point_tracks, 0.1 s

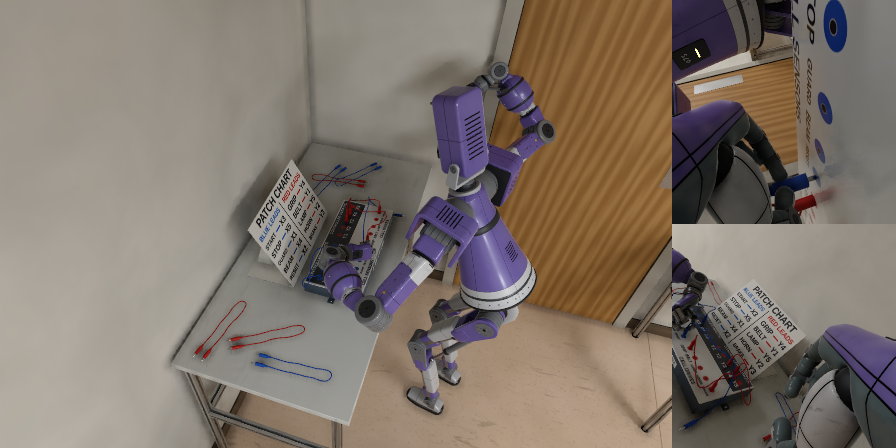R 466 -418 1911, -25 74 62, -92 1 -38, 10, tips 17 29 106, 18 65 108, 6 43 74, -10 40 66. L 108 84 1882, 15 -32 93, -99 -11 12, 1, tips 18 -34 106, 19 -56 108, 6 -45 63, -10 -43 56. Base. Camera 1466, -1 -71 -70
0: (467.5, 87.4, 1.836)
1: (457.8, 115.8, 1.916)
2: (451.4, 115.3, 1.905)
3: (0.017, 0.029, 0.106)
4: (0.018, 0.065, 0.108)
5: (0.006, 0.043, 0.074)
6: (-0.010, 0.040, 0.066)
10: (359.9, 257.1, 1.770)
11: (360.4, 244.6, 1.883)
12: (365.8, 245.3, 1.881)
13: (0.018, -0.034, 0.106)
14: (0.019, -0.056, 0.108)
15: (0.006, -0.045, 0.063)
16: (-0.010, -0.043, 0.056)
base: (0.000, 0.000, 0.000)

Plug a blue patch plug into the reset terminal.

0: (467.4, 87.4, 1.836)
1: (457.8, 115.8, 1.917)
2: (451.3, 115.3, 1.905)
3: (0.018, 0.029, 0.106)
4: (0.017, 0.066, 0.108)
6: (-0.010, 0.041, 0.065)
10: (359.7, 257.6, 1.775)
11: (360.1, 246.7, 1.890)
12: (365.3, 247.3, 1.888)
13: (0.020, -0.050, 0.097)
14: (0.023, -0.040, 0.097)
